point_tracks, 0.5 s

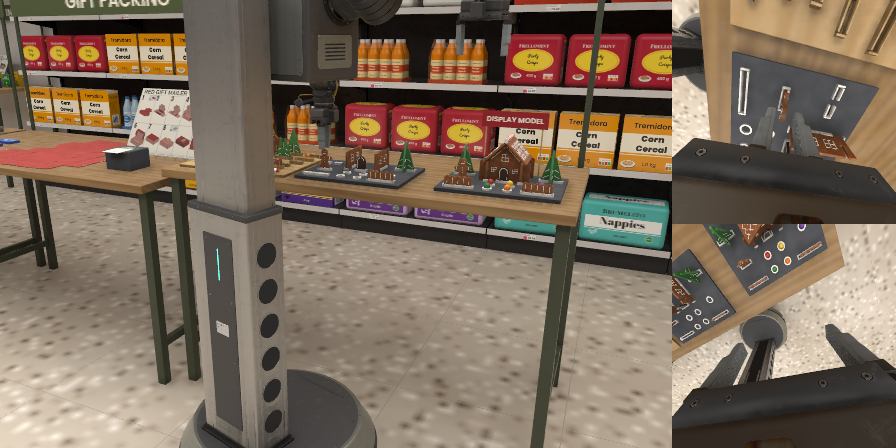R 366 -436 1477, 0 95 31, 76 20 -62, 110. L -38 -257 1904, 0 95 31, 43 -28 86, 24. Base. Camera 1285, 0 -95 -31
0: (484.3, -1.2, 1.441)
1: (457.6, 49.4, 1.517)
2: (505.0, 50.1, 1.437)
10: (323.0, 106.2, 1.868)
11: (326.4, 142.6, 1.923)
12: (320.3, 144.9, 1.885)
base: (0.000, 0.000, 0.000)

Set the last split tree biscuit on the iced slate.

0: (484.2, -1.2, 1.441)
1: (457.6, 49.4, 1.517)
2: (505.0, 50.1, 1.437)
10: (308.6, 99.2, 1.923)
11: (312.2, 134.7, 1.979)
12: (306.0, 136.7, 1.941)
